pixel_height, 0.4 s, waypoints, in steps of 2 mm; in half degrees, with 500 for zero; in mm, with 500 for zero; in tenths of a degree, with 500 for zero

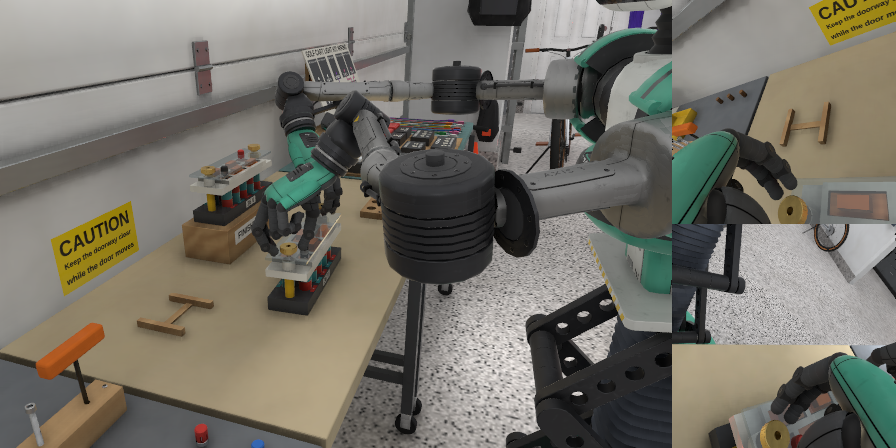R -25 331 893, 1 100 -4, 46 -4 -89, 32, tips 15 23 124, 24 70 125, 6 70 125, -10 40 66, -22 39 59. L -74 331 716, -4 100 -1, 96 4 29, 32, tips 15 -24 124, 24 -70 125, 6 -70 125, -10 -41 66, -21 -39 59. Base. Camera 1298, 0 38 92, 100 0 0

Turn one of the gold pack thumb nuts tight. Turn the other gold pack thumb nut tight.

R321203483501501500495t500505500i500496500m500495500r500500500l500500500 L287243483500500499496t500496500i500503500m500504500r500500500l500500500 B500500500
